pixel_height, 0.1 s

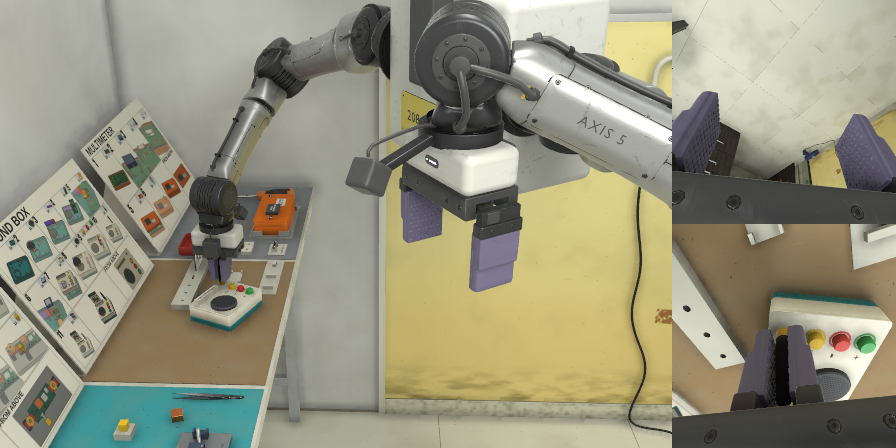R -258 781 1443, 0 100 0, 98 0 -20, 11. L 98 316 619, 0 100 0, -46 0 89, 94. Base. Camera 847, -1 42 91, 100 2 0

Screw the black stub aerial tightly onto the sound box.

R221272065500500500515 L454247531 B500500500
